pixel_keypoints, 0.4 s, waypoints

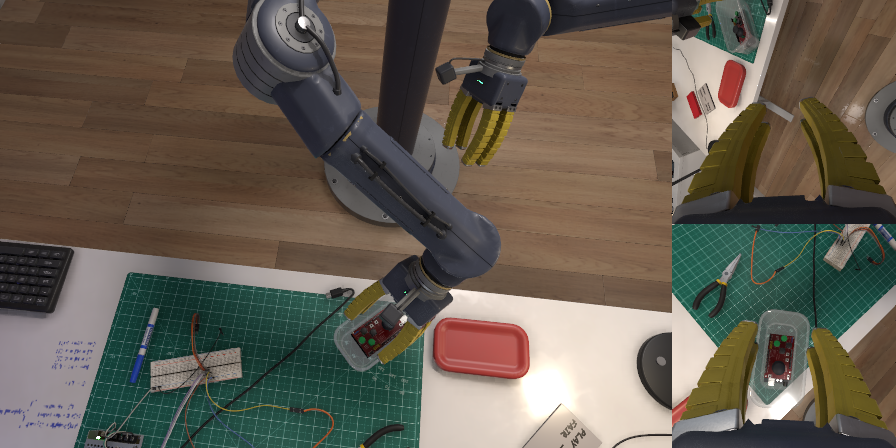R 59 181 762, -50 64 58, -61 -74 29, 66. L 229 -127 813, -22 80 55, -35 -59 72, 41. Camera 882, -2 -39 -92

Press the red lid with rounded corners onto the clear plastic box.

R582587429562702426510603446 L653296500618382498635405502
